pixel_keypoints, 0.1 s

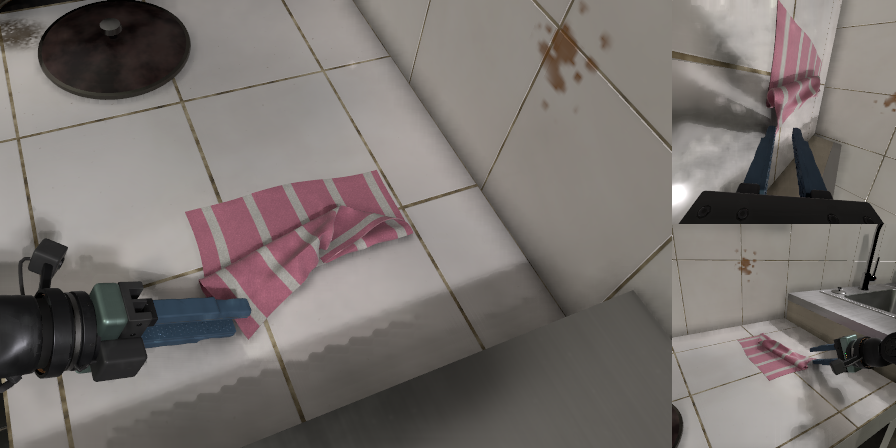R -104 92 571, 74 4 67, 53 -64 -55, 23. Camera 559, 9 -56 -83

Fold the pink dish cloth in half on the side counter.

R278678488388665496406627497
